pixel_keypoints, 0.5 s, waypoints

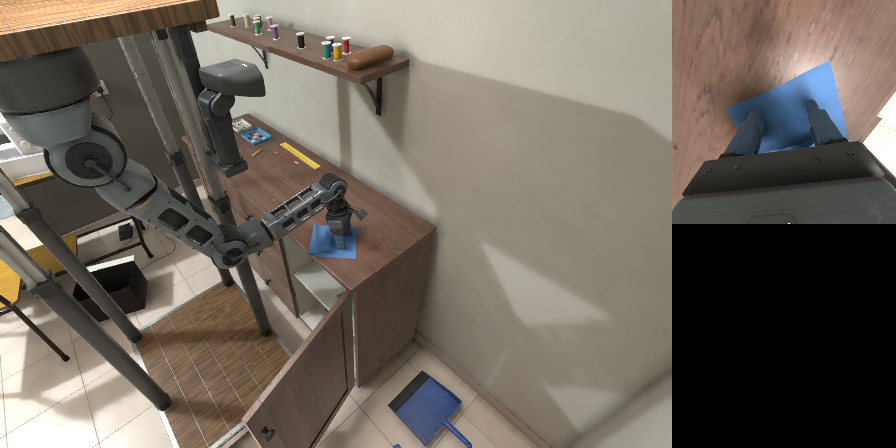R 32 54 1184, 18 76 63, -32 65 -69, 62. Camera 1650, -5 -74 -67

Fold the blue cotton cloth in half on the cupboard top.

R497484500502509508504536499
